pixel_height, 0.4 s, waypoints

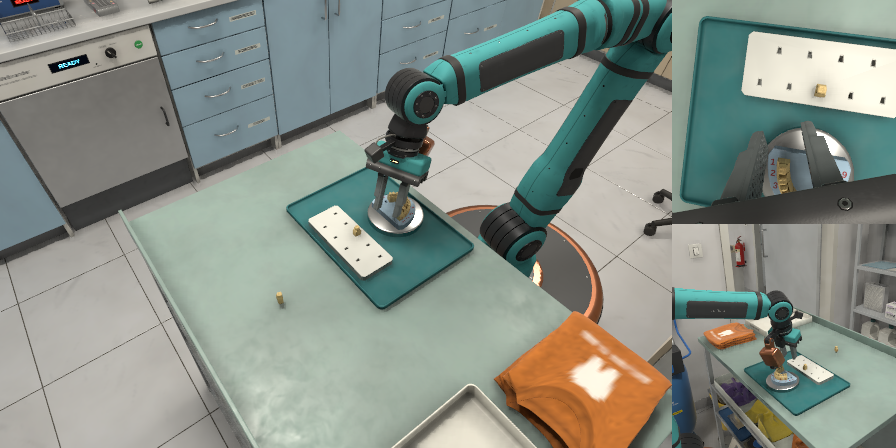R 99 639 654, -16 95 -27, -84 1 54, 32. Camera 732, -1 72 69, 100 1 0

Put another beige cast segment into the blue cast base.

R366218094524437493500
